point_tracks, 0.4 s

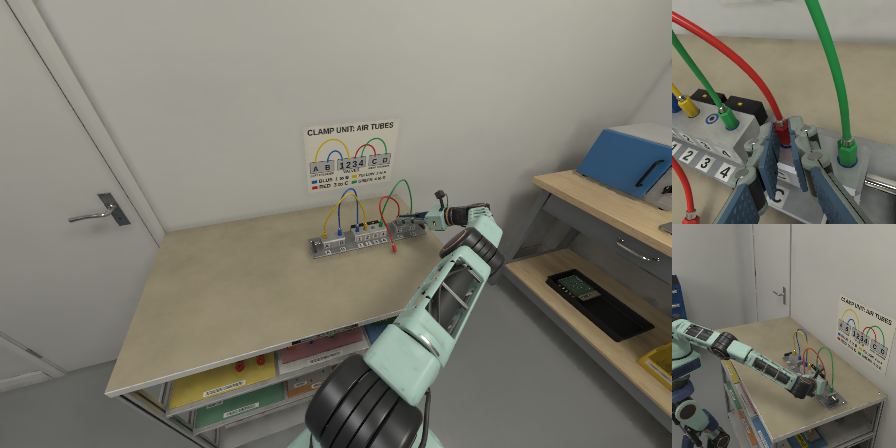R 268 -20 994, -68 3 73, 62 -50 60, 12. Base. Head -40 39. Camera 1554, 0 -78 -62
0: (429.9, 216.4, 0.906)
1: (399.5, 219.9, 0.984)
2: (403.1, 216.1, 1.004)
base: (0.000, 0.000, 0.000)
head: (-0.697, 0.676)

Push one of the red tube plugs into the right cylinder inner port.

0: (428.8, 218.9, 0.914)
1: (399.5, 221.8, 0.996)
2: (401.8, 219.4, 1.009)
